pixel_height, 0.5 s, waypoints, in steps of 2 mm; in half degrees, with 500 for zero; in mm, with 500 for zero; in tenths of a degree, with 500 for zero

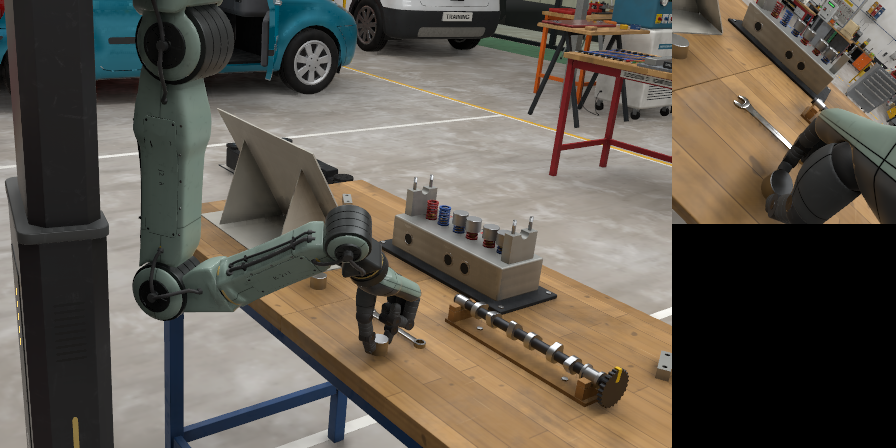R 122 662 1224, 0 100 0, 70 0 71, 15, tips 19 32 149, 21 78 150, 8 54 76, -13 50 68. Base. Camera 1549, 2 35 94, 100 -7 0

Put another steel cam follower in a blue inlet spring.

R392303470500500501486t502520495i502482495m500500500r500502499 B500500500
